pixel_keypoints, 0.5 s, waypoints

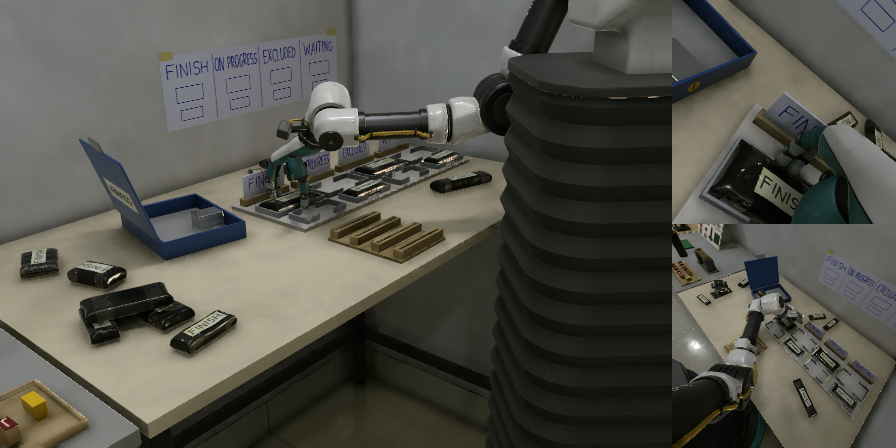R -93 -53 1370, 3 93 36, -74 -23 63, 62, tips 15 8 124, 23 85 125, 6 85 125, -10 41 63, -22 40 56. Base. Camera 476, -3 -93 -37

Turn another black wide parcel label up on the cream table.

R450362496467456497440445495t500500500i500500500m500501500r500500502l501499503 B500500500
